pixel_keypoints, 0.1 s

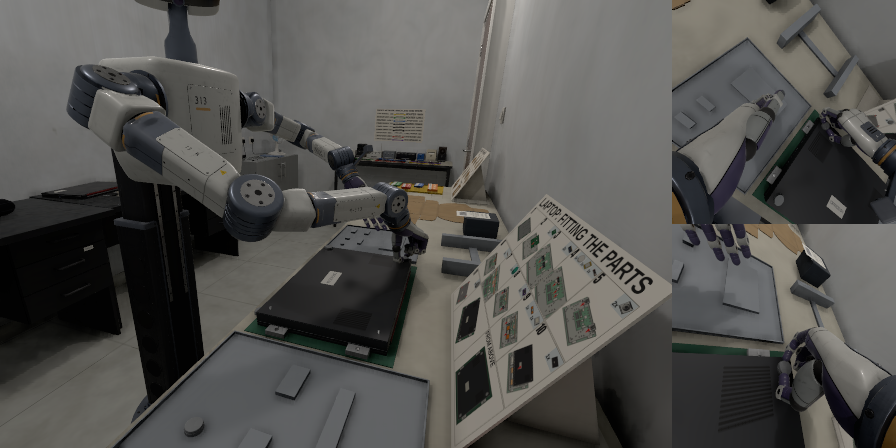R 187 103 899, -1 95 32, 75 -20 63, 8, tips 13 31 108, 20 64 109, 6 45 69, -10 41 62, -21 41 56. L 98 -30 1003, 0 74 -67, -68 -49 -54, 30, tips 56 -104 74, 27 -143 97, 4 -154 102, -18 -145 97, -40 -123 85. Base. Camera 380, 3 -95 -30

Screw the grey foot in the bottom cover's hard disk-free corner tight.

R570492501564555504568553498t505498499i498500499m500500499r500500500l500500499 L528446500526479503534489498t501500500i500500500m500501501r500500500l500500500
